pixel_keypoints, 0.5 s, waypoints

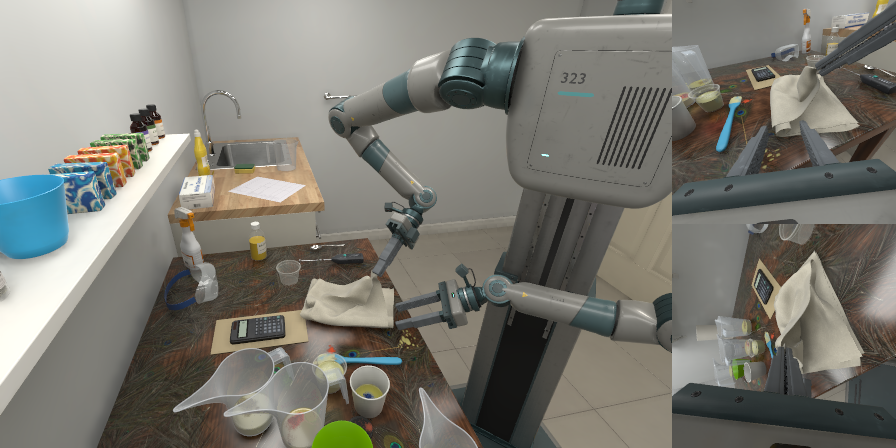R 122 136 1004, -54 81 -21, 46 50 74, 2. L 179 252 958, -88 33 34, 15 -50 85, 58. Camera 1508, 0 -89 -46

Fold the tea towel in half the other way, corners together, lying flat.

R562512491540561494542564487 L596630514552623508553656512
